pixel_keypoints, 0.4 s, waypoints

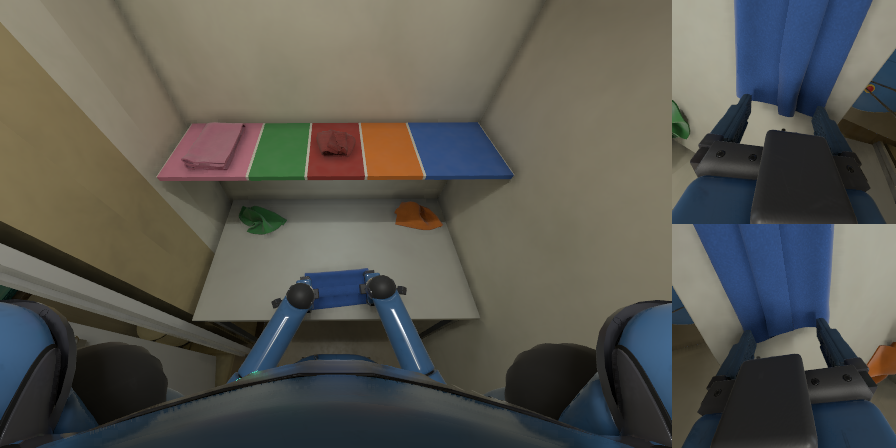R 123 241 851, -3 26 97, -10 -96 26, 88. L -106 259 835, -3 26 96, 9 96 -26, 88. Base. Head 0 54. Camera 1698, 0 -58 -81

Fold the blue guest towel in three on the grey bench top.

R534580548533615511528574542 L469590551472625513471583544 B500500500
